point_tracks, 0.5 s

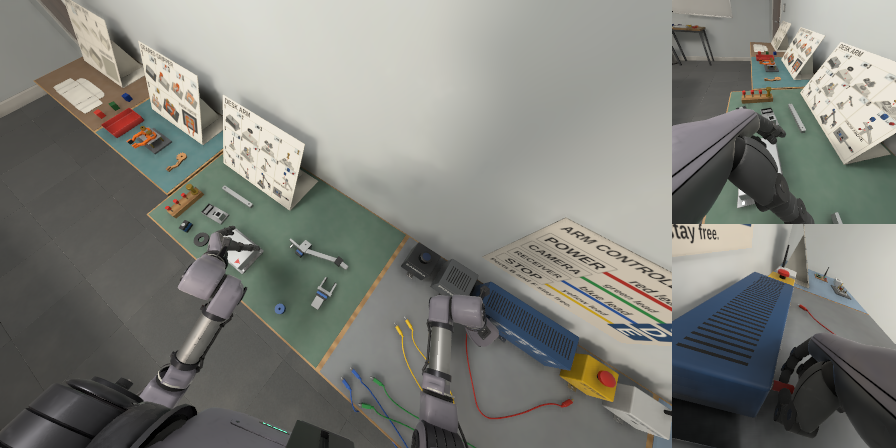R 466 329 754, 17 20 97, 67 69 -26, 0, tips 15 37 107, 22 55 109, 5 45 63, -12 43 56, -28 41 50. L -293 48 705, 43 -7 90, 82 44 -36, 96, tips 15 12 123, 26 -105 124, 5 -106 125, -16 -106 122, -40 -102 103. Base. Head 17 66. Camera 1655, 0 -41 -91
0: (491.2, 330.1, 0.639)
1: (470.8, 318.4, 0.757)
2: (475.7, 323.2, 0.752)
3: (0.015, 0.037, 0.107)
4: (0.022, 0.055, 0.109)
5: (0.005, 0.045, 0.063)
6: (-0.012, 0.043, 0.056)
7: (-0.028, 0.041, 0.050)
10: (205.9, 244.0, 0.597)
11: (254.8, 247.1, 0.684)
12: (230.1, 230.0, 0.726)
13: (0.015, 0.012, 0.123)
14: (0.026, -0.105, 0.124)
15: (0.005, -0.106, 0.125)
16: (-0.016, -0.106, 0.122)
17: (-0.040, -0.102, 0.103)
base: (0.000, 0.000, 0.000)
head: (0.298, 1.146)

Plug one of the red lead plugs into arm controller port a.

0: (492.7, 325.6, 0.640)
1: (472.2, 314.4, 0.758)
2: (477.2, 319.1, 0.753)
3: (0.021, 0.059, 0.093)
4: (0.020, 0.033, 0.091)
10: (206.1, 243.6, 0.597)
11: (255.0, 246.7, 0.684)
12: (230.2, 229.6, 0.726)
